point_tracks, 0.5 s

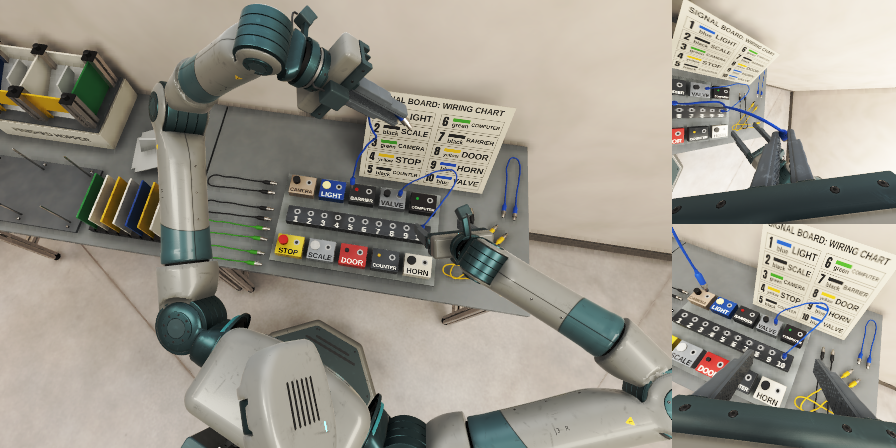R 262 7 953, -5 -24 97, 99 -10 3, 100. L 104 -194 657, 78 21 59, 62 -38 -69, 13. Base. Camera 1157, 0 -35 -94
0: (455.4, 239.4, 0.837)
1: (414.9, 228.3, 0.951)
2: (461.3, 223.5, 0.955)
10: (341.5, 83.7, 0.587)
11: (401.2, 107.2, 0.646)
12: (387.8, 118.0, 0.668)
base: (0.000, 0.000, 0.000)

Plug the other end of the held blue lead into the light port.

0: (399.3, 228.1, 0.854)
1: (362.5, 222.5, 0.963)
2: (406.5, 211.0, 0.974)
10: (344.4, 105.9, 0.586)
11: (405.4, 131.9, 0.638)
12: (397.2, 136.4, 0.655)
